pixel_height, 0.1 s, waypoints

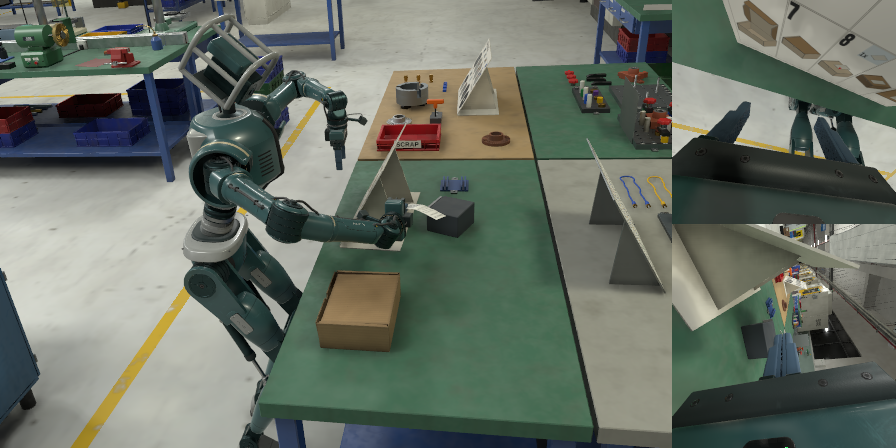R 127 817 1647, 31 13 94, 2 -99 13, 0. L -50 813 2034, 0 100 0, -11 0 -99, 90. Base. Camera 986, -4 46 89, 100 8 0

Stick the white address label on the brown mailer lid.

R395216172500501500501 L340160173 B500500500
